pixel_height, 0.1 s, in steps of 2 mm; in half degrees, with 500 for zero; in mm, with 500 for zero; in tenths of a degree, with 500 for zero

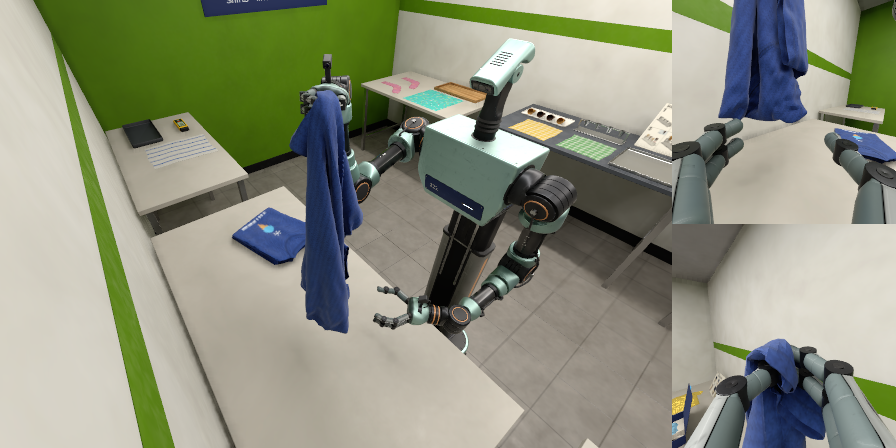R -32 217 572, -14 -20 -97, -99 0 14, 0, tips 0 -4 146, 12 7 147, -12 6 147. L 136 827 552, -98 -8 19, 19 1 98, 89, tips 0 54 146, 12 -52 146, -12 -53 147. Base. Camera 1895, 0 67 75, 100 0 0

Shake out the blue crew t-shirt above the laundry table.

R313108838499508499500t500532478i500474486m500475486 L375303534501493500494t500498500i500502500m500502500 B500500500
